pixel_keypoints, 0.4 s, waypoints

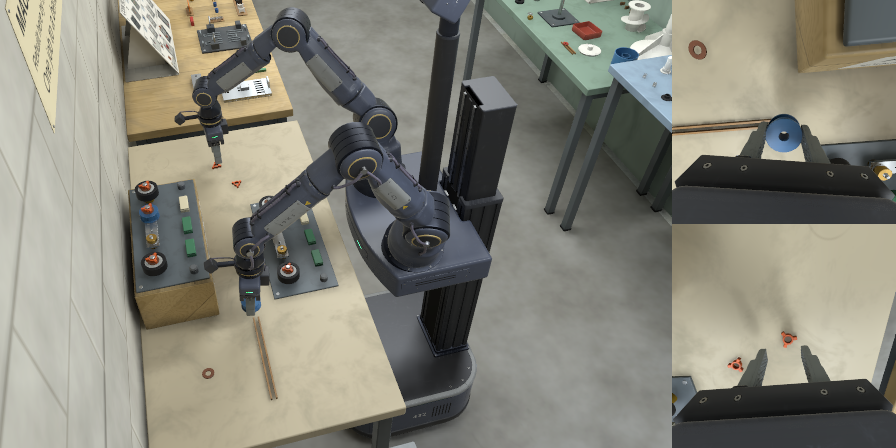R -364 -213 1956, 0 70 71, -30 -68 67, 48. L -206 188 1550, -7 71 70, -9 -71 70, 46. Camera 1304, 0 -70 -71

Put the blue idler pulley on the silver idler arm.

R373350509380407509376387508 L423514542423550537424576543
